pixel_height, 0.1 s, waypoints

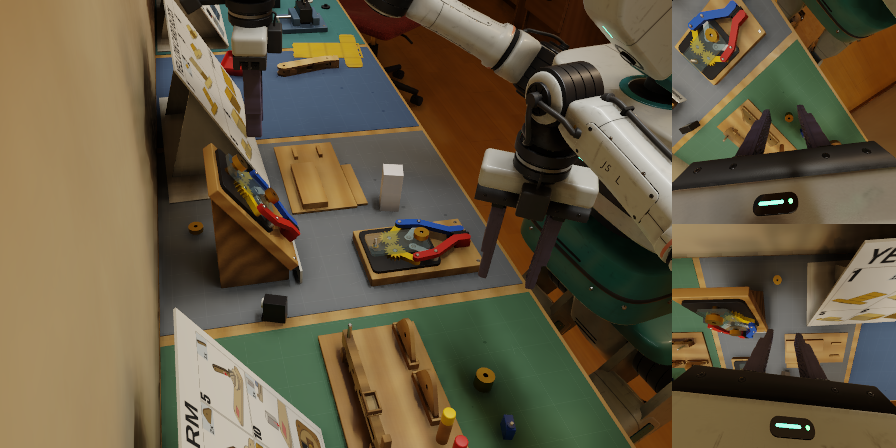R -109 496 857, 0 100 0, -6 0 100, 40. L 252 542 574, 0 100 1, 95 0 -31, 50. Base. Camera 700, 3 64 77, 100 -5 0

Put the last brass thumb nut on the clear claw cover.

R254120204500499499500 L508273158499498500500 B500500500
